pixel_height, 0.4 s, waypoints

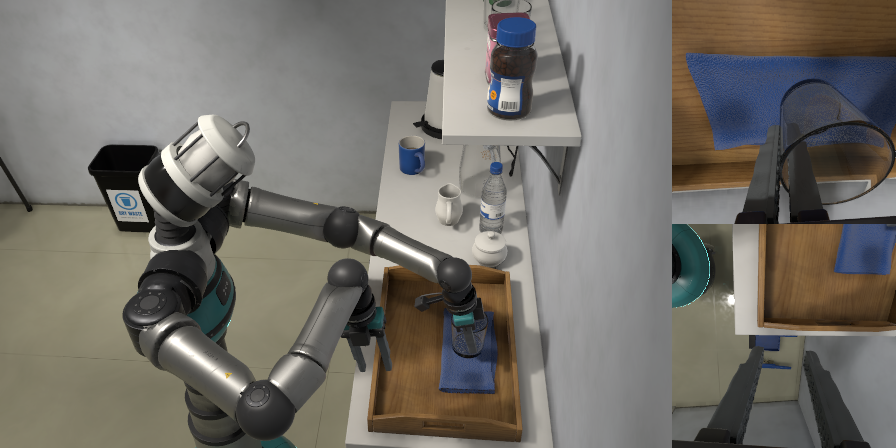R 1 1081 896, 17 99 -2, 97 -17 -15, 39. L 215 1219 1053, 21 98 4, 4 -5 100, 6. Camera 1285, -4 63 77, 100 7 0

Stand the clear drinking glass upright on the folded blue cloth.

R374363204 L470344064500500500494
